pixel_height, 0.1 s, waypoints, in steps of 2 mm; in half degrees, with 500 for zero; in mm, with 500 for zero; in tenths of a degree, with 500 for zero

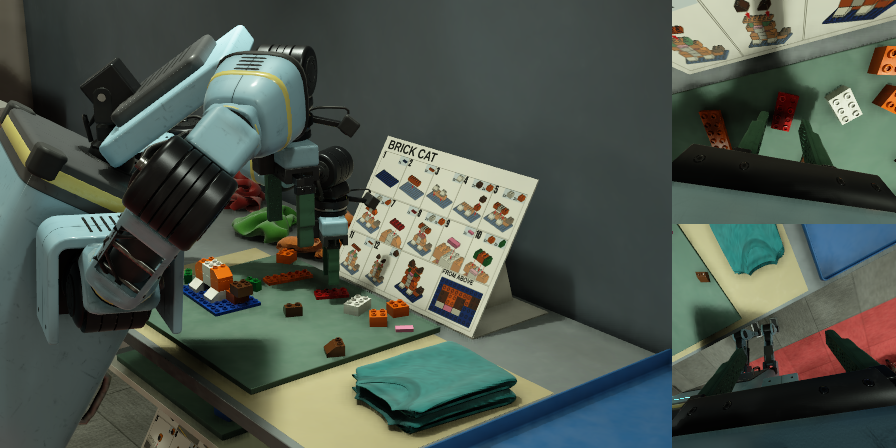R -69 473 1436, 0 100 0, 38 0 -92, 110. L -20 755 1990, 0 100 0, 17 0 -98, 44. Base. Camera 1613, 0 31 95, 100 1 0

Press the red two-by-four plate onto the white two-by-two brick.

R289223570 L330282419500500500500 B499500500
